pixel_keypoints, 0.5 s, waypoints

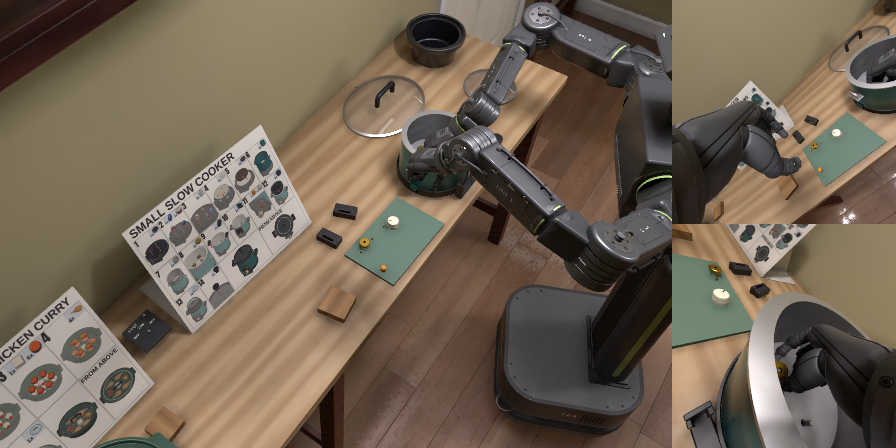R 261 -155 1784, -2 72 70, -99 -9 7, 6, tips 2 26 105, 24 51 105, 5 38 59, -9 35 52, -18 34 47. L 189 -92 1420, 1 60 80, 76 52 -40, 20, tips 13 -17 104, 13 -62 105, 6 -37 62, -9 -34 55, -19 -34 49. Base. Camera 1399, 0 -60 -80

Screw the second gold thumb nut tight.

R602356500603412500591411500t500495499i499507500m500500499r500500500l501500499 L593375500594440501581428499t501501500i501500500m500500500l500500500 B500500500
